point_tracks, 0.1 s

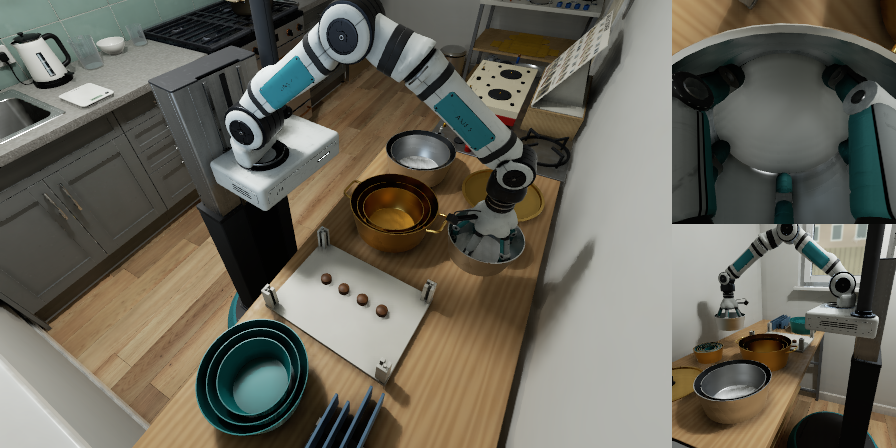R 361 57 848, 3 67 74, 73 -52 44, 115, tips 0 -65 150, 61 -19 153, 39 53 153, -39 54 152, -62 -20 154. Base. Camera 835, -3 -67 -74
0: (493.6, 212.6, 0.759)
1: (463.4, 261.1, 0.818)
2: (492.6, 231.3, 0.878)
3: (0.000, -0.065, 0.150)
4: (0.061, -0.019, 0.153)
5: (0.039, 0.053, 0.153)
6: (-0.039, 0.054, 0.152)
7: (-0.062, -0.020, 0.154)
base: (0.000, 0.000, 0.000)

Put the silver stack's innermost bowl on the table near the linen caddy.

0: (503.4, 230.9, 0.725)
1: (466.1, 285.8, 0.774)
2: (505.5, 243.2, 0.853)
3: (0.000, -0.093, 0.143)
4: (0.103, -0.035, 0.136)
5: (0.064, 0.087, 0.137)
6: (-0.065, 0.086, 0.137)
7: (-0.105, -0.034, 0.136)
